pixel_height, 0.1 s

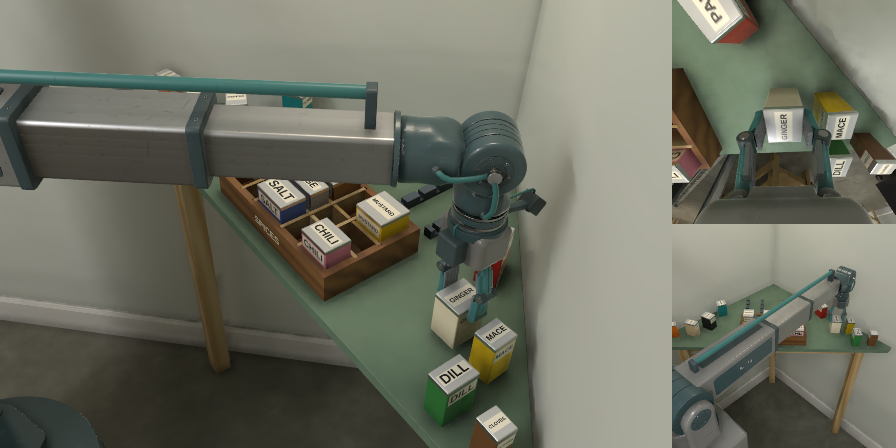R 166 641 581, 0 100 0, 57 0 -82, 44. Camera 711, 0 66 75, 100 0 0

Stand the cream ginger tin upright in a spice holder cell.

R464281098500500500490
